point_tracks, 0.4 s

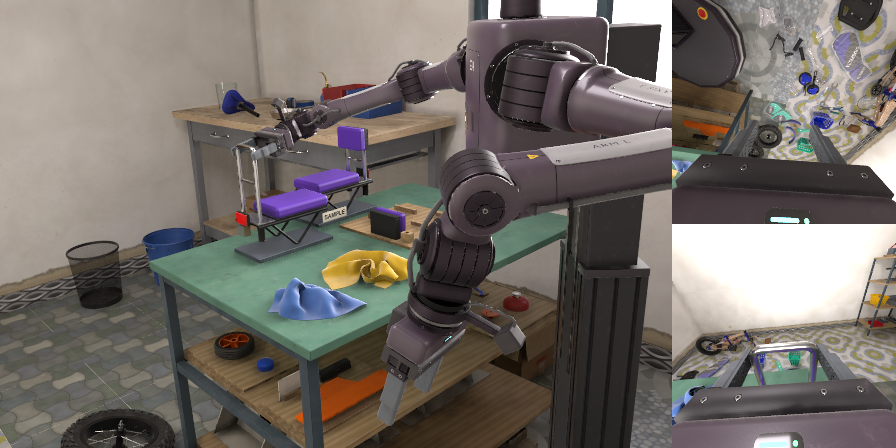R -240 -188 1670, -73 45 -51, -64 -21 74, 91. L 86 211 771, -20 87 46, -61 25 -75, 74. Base. Camera 630, -5 -95 -32
0: (279.7, 135.1, 1.732)
1: (256.1, 154.7, 1.629)
2: (233.6, 149.5, 1.711)
10: (432.1, 317.2, 0.716)
11: (384.3, 413.6, 0.736)
12: (424.7, 378.7, 0.806)
base: (0.000, 0.000, 0.000)

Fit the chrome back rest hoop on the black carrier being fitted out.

0: (279.9, 136.9, 1.734)
1: (255.0, 156.3, 1.636)
2: (235.0, 151.6, 1.708)
10: (432.4, 317.4, 0.716)
11: (384.5, 413.7, 0.736)
12: (425.0, 378.7, 0.806)
